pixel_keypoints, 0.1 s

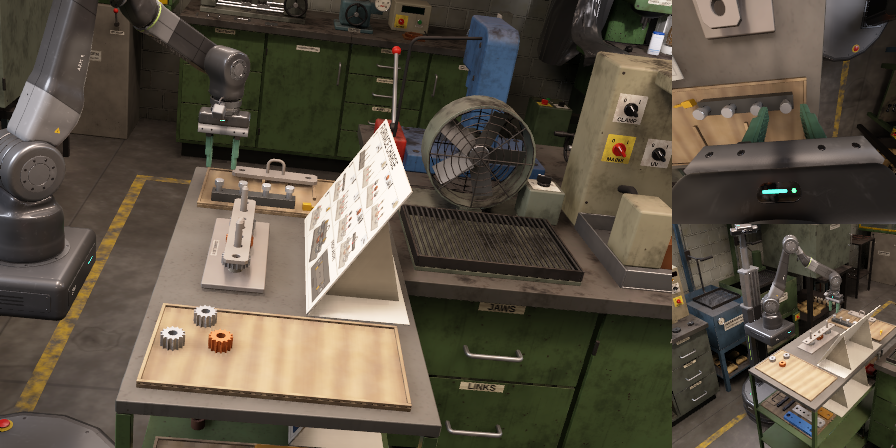R -263 -142 1772, -13 91 40, -99 -10 -9, 45. Base. Camera 737, 13 -90 -41

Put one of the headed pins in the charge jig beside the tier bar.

R388340508396415508372411508 B500500500
